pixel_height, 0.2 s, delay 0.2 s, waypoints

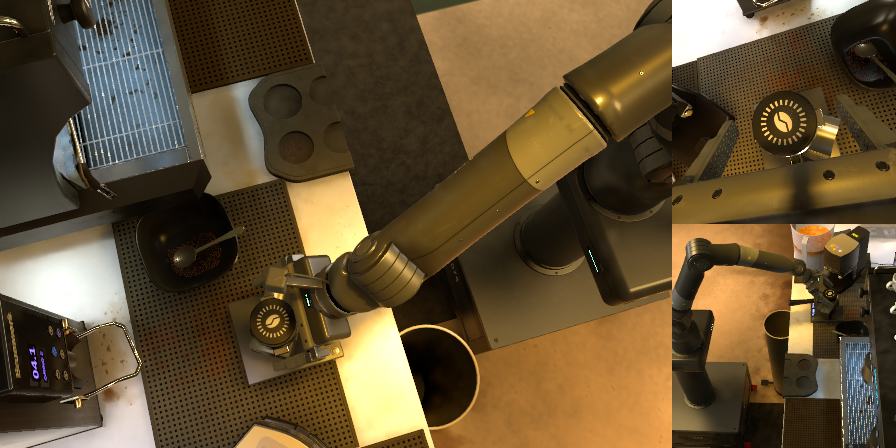R -68 891 117, -64 75 -18, -27 0 96, 110. Camera 1031, 2 96 28, 100 -2 0

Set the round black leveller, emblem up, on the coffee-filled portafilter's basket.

R277318154500499500499
